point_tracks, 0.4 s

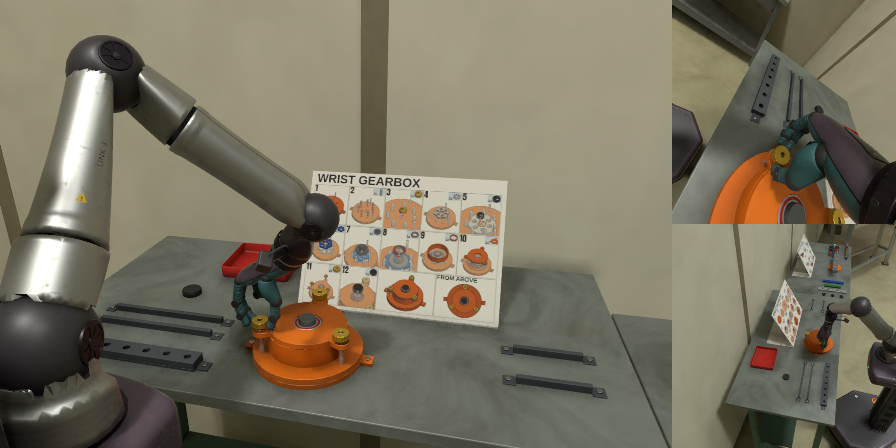R -135 170 934, 2 93 37, -88 -15 44, 31, tips 15 24 124, 24 70 125, 6 69 125, -10 41 60, -22 40 55. Base. Camera 586, -1 -93 -36
0: (253.2, 257.7, 0.889)
1: (270.5, 322.5, 0.922)
2: (247.0, 315.8, 0.945)
3: (0.015, 0.024, 0.124)
4: (0.024, 0.070, 0.125)
5: (0.006, 0.069, 0.125)
6: (-0.010, 0.041, 0.060)
7: (-0.022, 0.040, 0.055)
base: (0.000, 0.000, 0.000)

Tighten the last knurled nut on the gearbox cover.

0: (253.5, 257.6, 0.890)
1: (270.0, 315.6, 0.944)
2: (246.4, 323.1, 0.922)
3: (0.015, 0.028, 0.124)
4: (0.024, 0.065, 0.125)
5: (0.006, 0.065, 0.125)
6: (-0.010, 0.040, 0.066)
7: (-0.021, 0.039, 0.060)
